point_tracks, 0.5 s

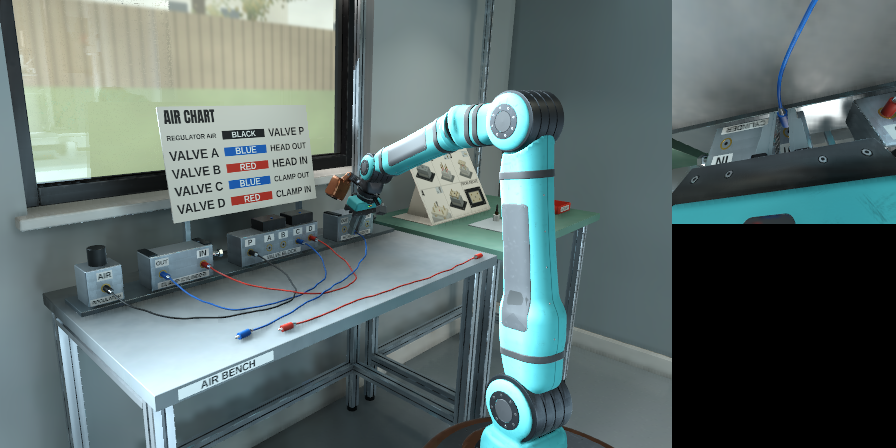R 56 18 1636, -29 81 51, -72 17 -68, 13. Camera 483, 1 -97 -25
0: (365.0, 196.9, 1.575)
1: (356.4, 227.7, 1.647)
2: (349.2, 229.5, 1.625)

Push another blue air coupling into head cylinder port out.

0: (361.4, 196.2, 1.584)
1: (351.6, 227.3, 1.652)
2: (347.2, 228.3, 1.638)
